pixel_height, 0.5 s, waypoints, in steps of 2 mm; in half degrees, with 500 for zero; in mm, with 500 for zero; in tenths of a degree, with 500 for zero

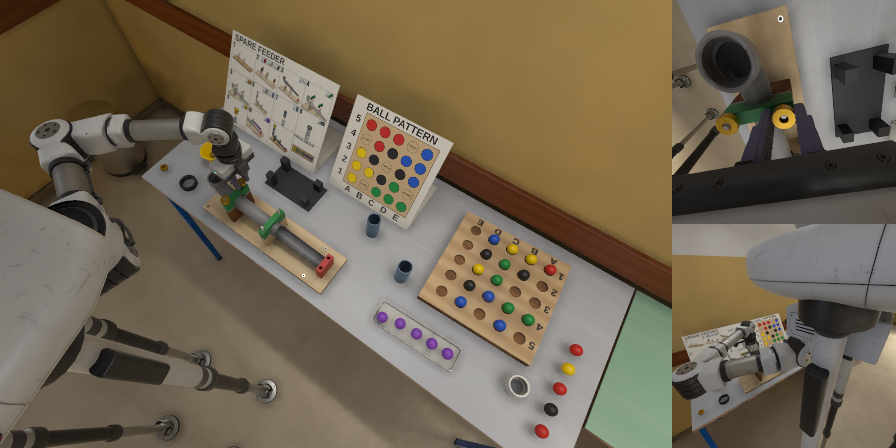R -279 865 581, -1 100 0, 60 0 80, 25. Base. Camera 1770, -1 89 46, 100 1 0

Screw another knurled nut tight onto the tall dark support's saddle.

R240181450500500500475 B500500500
